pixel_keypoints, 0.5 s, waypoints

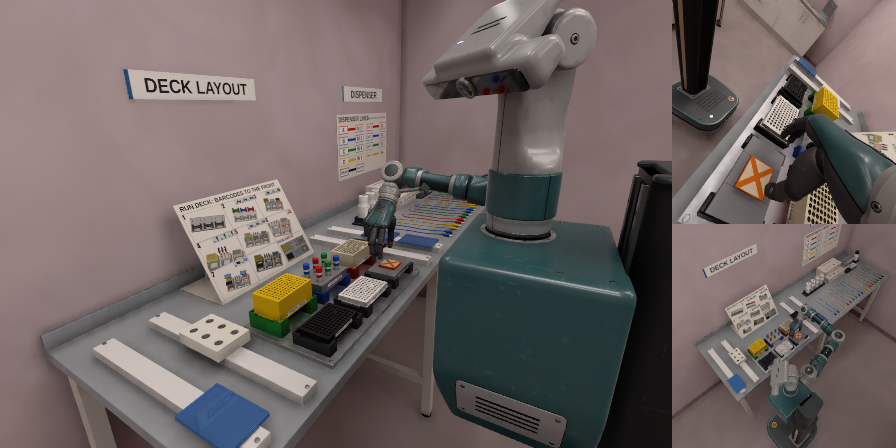R 139 72 1009, 4 95 31, -53 28 -80, 72, tips 15 3 124, 23 90 126, 6 90 125, -10 40 66, -22 39 59. Base. Camera 489, -4 -95 -30

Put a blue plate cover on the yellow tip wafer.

R523498386532553398514575382t500495500i500505500m500504500r500500499l500500500 B500500500
